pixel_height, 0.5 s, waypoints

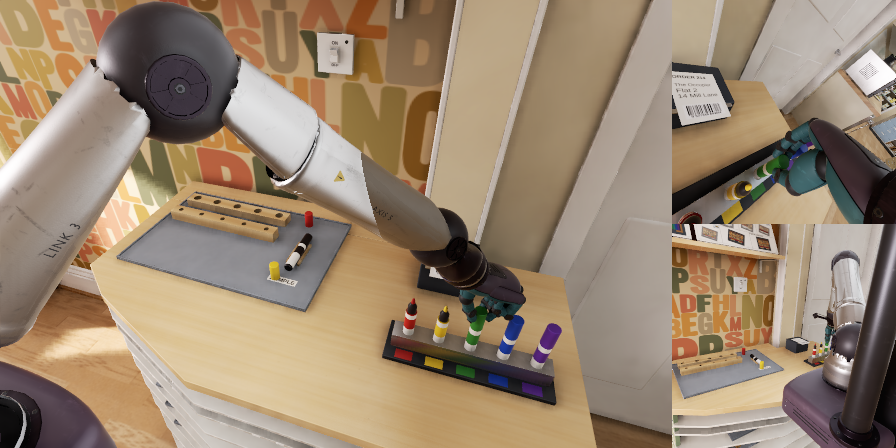R 246 512 444, 5 100 1, 96 -6 27, 11, tips 15 31 124, 26 56 125, 7 58 125, -10 43 56, -22 42 51. Base. Camera 643, 0 59 80, 100 0 0

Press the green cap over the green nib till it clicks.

R478296165499500501524t500487500i501517500m500515500r500498503l500498502 B500500500
